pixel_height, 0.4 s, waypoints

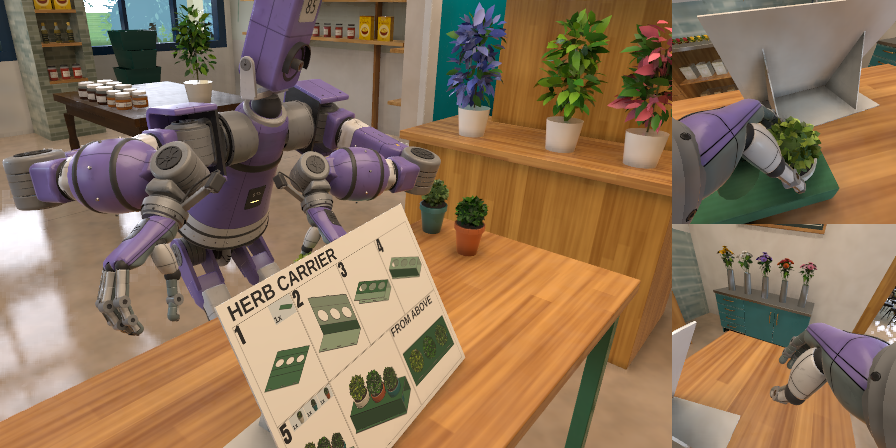R -239 386 574, 25 89 -38, -66 -13 -74, 39, tips 15 20 124, 21 74 125, 4 74 125, -13 75 121. L -35 489 866, -29 89 -36, -78 0 63, 77, tips 16 2 126, 24 -89 126, 5 -90 126, -11 -43 56. Base. Camera 588, 0 40 92, 100 -1 0

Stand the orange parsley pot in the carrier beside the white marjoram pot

R153317201500500500501t500500501i500501500m500499500 L338231179501497500519t499510497i500487499m501486500r501502509
